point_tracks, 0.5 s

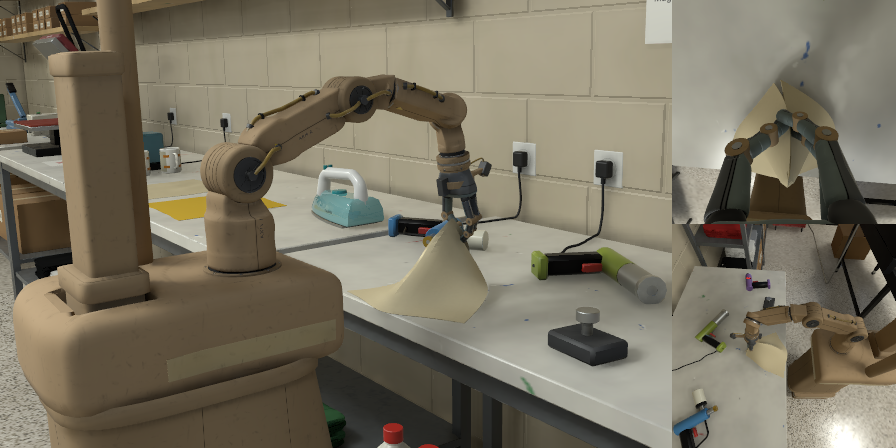R 235 16 1530, 17 94 31, 65 13 -75, 0, tips 0 -2 119, 10 -1 121, -10 9 123. Camera 445, -4 -98 -20
0: (453.7, 169.9, 1.493)
1: (457.6, 231.0, 1.538)
2: (465.9, 232.5, 1.523)
3: (0.000, -0.002, 0.119)
4: (0.010, -0.001, 0.121)
5: (-0.010, 0.009, 0.123)

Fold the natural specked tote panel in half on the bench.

0: (452.1, 139.8, 1.480)
1: (456.0, 202.4, 1.524)
2: (464.2, 203.6, 1.509)
3: (0.000, 0.008, 0.114)
4: (0.010, -0.007, 0.118)
5: (-0.010, -0.003, 0.118)
